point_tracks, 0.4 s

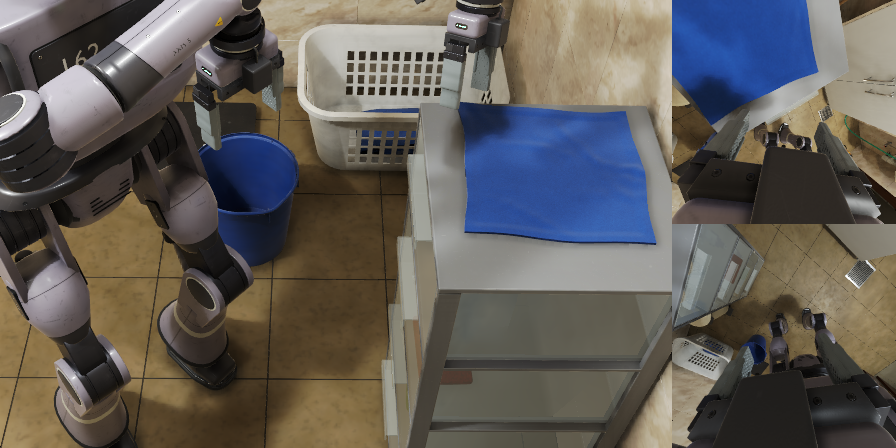R -122 -139 1171, -3 64 77, -70 54 -47, 94. L 194 -200 1342, -7 87 48, -55 37 -75, 94. Camera 1258, 3 -64 -77
0: (235.8, 43.9, 1.078)
1: (273.3, 96.0, 1.197)
2: (207.7, 138.2, 1.144)
10: (476.6, 9.9, 1.284)
11: (447.8, 99.4, 1.299)
12: (481.2, 79.7, 1.384)

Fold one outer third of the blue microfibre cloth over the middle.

0: (235.7, 44.1, 1.078)
1: (273.2, 96.1, 1.198)
2: (207.6, 138.4, 1.144)
10: (483.7, 78.7, 1.256)
11: (454.1, 168.1, 1.290)
12: (497.7, 138.2, 1.360)
